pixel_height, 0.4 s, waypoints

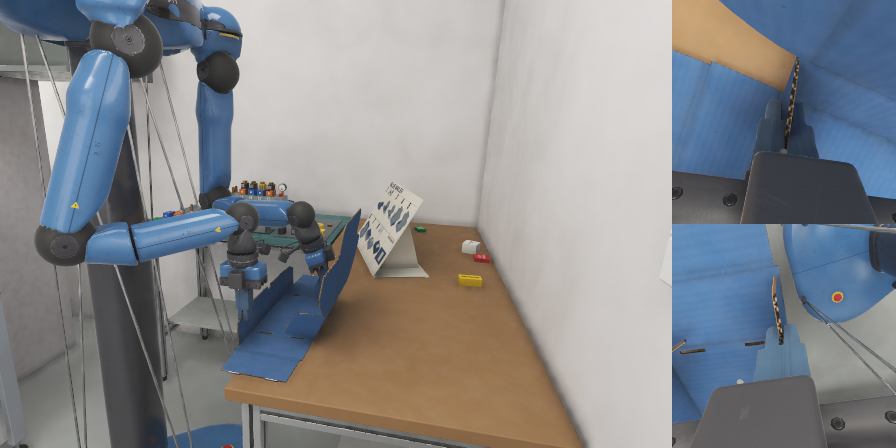R -196 441 853, 1 100 -1, -98 1 20, 2. L -5 457 1065, 36 93 10, -1 11 -99, 6. Base. Camera 507, 1 25 97, 100 -3 0

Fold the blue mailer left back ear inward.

R244312066500500501498 L329287048512471497494 B500500500
